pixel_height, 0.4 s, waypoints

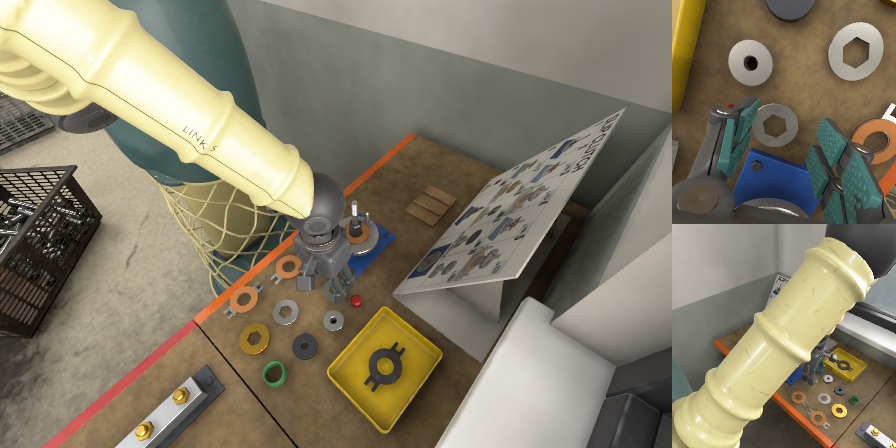R -54 547 284, 0 100 0, -81 0 59, 59. Base. Camera 588, -6 79 61, 100 7 0

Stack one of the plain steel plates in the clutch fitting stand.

R332280039500497499503
